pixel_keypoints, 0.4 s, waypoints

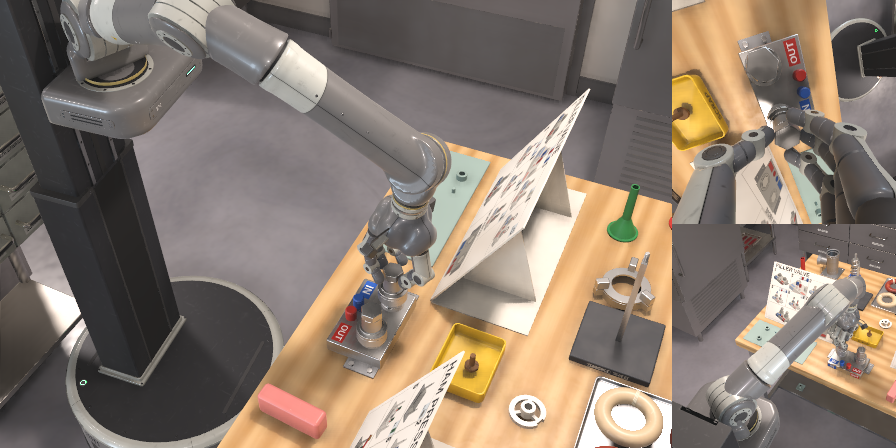R 107 83 1446, -6 63 77, -68 -59 43, 32, tips 0 -25 176, 30 11 176, 0 31 180, -30 12 175. Camera 1206, -4 -71 -70

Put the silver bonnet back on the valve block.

R567507502566580504551561500t500513496i500500500m500478493r500500500
